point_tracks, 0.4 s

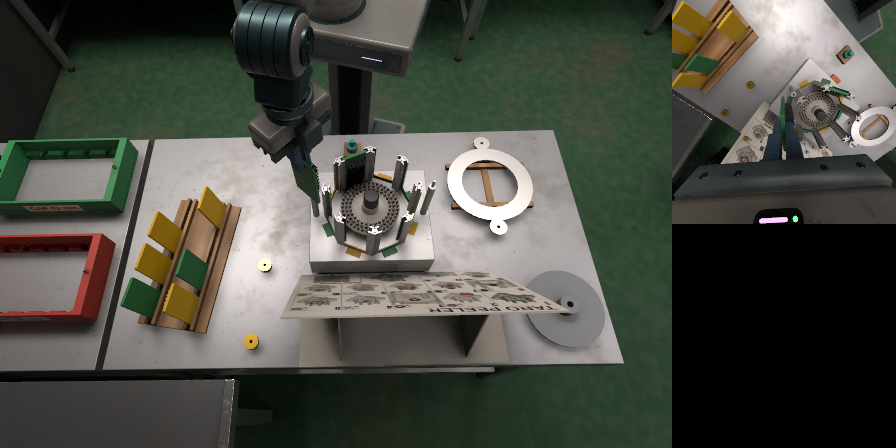R -55 -100 630, 5 43 90, 70 -66 28, 5. Base. Camera 848, -3 -43 -90
0: (288.0, 107.0, 0.522)
1: (294.2, 164.7, 0.626)
2: (305.6, 155.1, 0.633)
base: (0.000, 0.000, 0.000)

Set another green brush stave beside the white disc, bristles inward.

0: (324.5, 120.6, 0.547)
1: (322.7, 170.8, 0.654)
2: (333.9, 166.5, 0.657)
